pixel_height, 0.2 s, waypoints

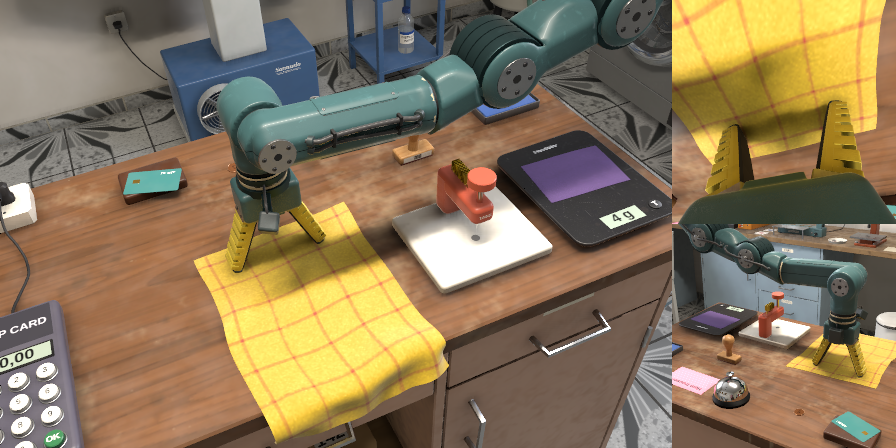R -130 671 659, 0 100 0, -91 0 -41, 92. Base. Camera 673, -5 69 73, 100 7 0

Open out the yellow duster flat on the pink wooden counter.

R267231000500501500499 B500500500
